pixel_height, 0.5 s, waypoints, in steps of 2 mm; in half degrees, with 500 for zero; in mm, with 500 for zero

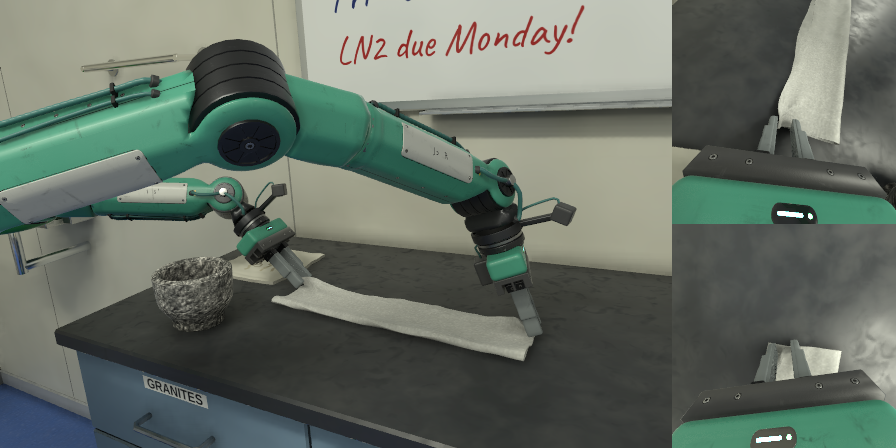R 253 358 722, 32 94 -9, -27 0 -96, 20. L -94 358 971, 63 71 -32, -44 -1 -90, 20. Camera 1228, -2 26 97, 100 8 0

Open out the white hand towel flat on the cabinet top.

R529302452501510503528 L296259453501500501527
